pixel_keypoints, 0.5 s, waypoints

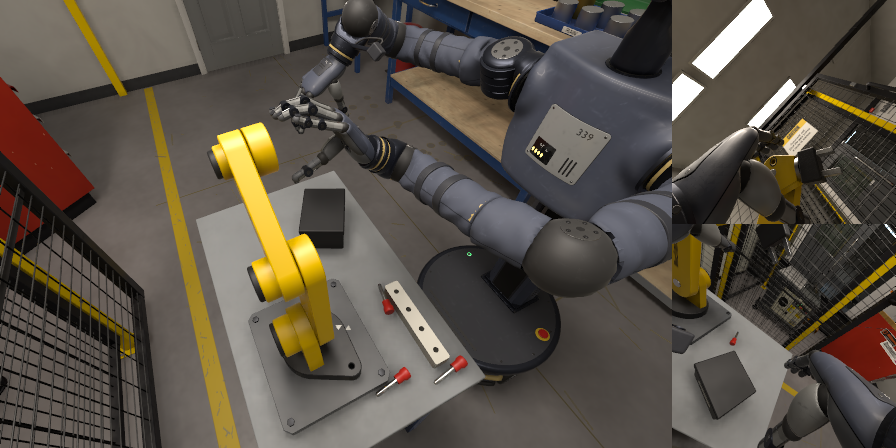R -31 -244 773, 4 63 77, -90 36 -25, 96, tips 15 -12 123, 21 106 124, 4 106 125, -13 107 122, -28 104 102. L -74 -124 519, -89 40 -21, 19 75 63, 96, tips 16 11 123, 21 -104 125, 4 -105 126, -13 -105 121, -27 -100 105. Camera 726, -4 -63 -77

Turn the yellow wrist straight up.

R482270499508335499464355499 L485350523431433487405328546t500501500i500500500m500499500r500501500l499497498
